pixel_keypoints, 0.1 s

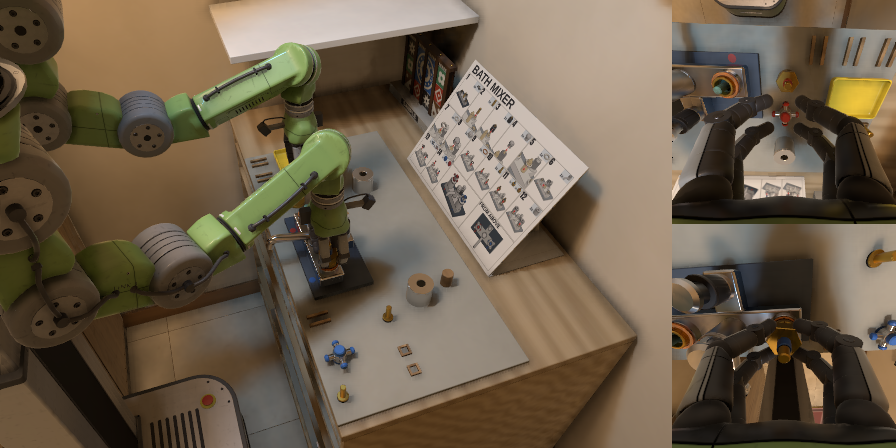R -15 58 1058, 0 69 72, 29 69 -66, 17, tips 19 -15 145, 18 18 146, -18 16 146, -18 -18 146. L -76 -131 1197, 0 69 72, -33 -68 65, 23, tips 19 19 147, 18 -20 147, -18 -20 147, -18 20 147. Base. Camera 896, 0 -69 -72

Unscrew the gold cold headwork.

R491478500487531501495553498t500498500i500500500m500500500r500500500 L463347500462403502468422498t500500500i500500500m500500500r500500500 B500500500
